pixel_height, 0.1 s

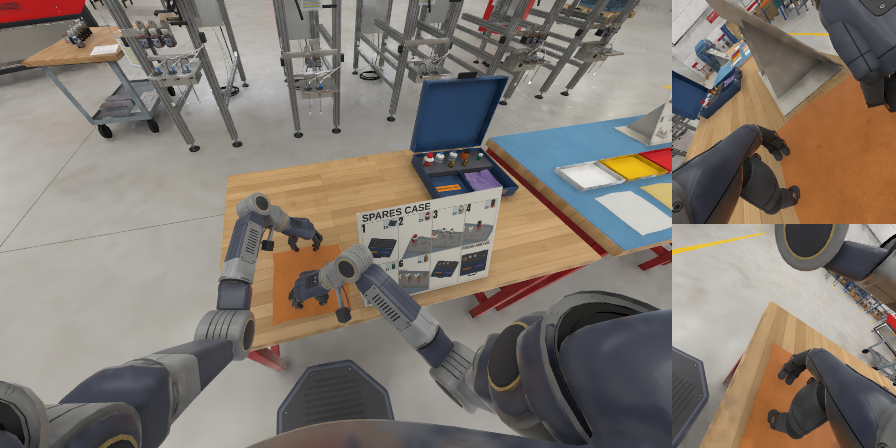R -72 649 218, 1 100 0, -100 1 -3, 45, tips 15 17 124, 23 77 125, 6 77 125, -10 40 66, -22 39 59. L -102 648 403, 0 100 0, -98 0 -17, 44, tips 14 -17 124, 24 -76 125, 6 -76 125, -10 -40 66, -22 -39 60. Base. Head -8 52. Camera 690, 0 79 61, 100 0 0

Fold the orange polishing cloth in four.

R310302039500500500501t500500500r500500499l501500499 L305247041500500500501t500500500i500500500m500500500r500500500l500500499 B500500500 E500500
